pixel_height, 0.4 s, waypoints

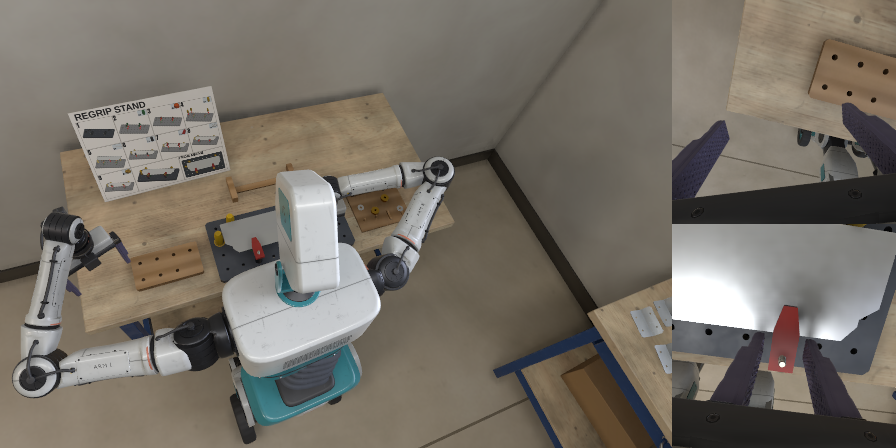R 132 1271 671, 0 100 0, 93 0 36, 44. L -444 1159 446, 0 100 1, 71 0 70, 128. Base. Camera 1328, 13 87 48, 99 -15 0

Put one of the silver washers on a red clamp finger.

R322223104500500500503 B500500500
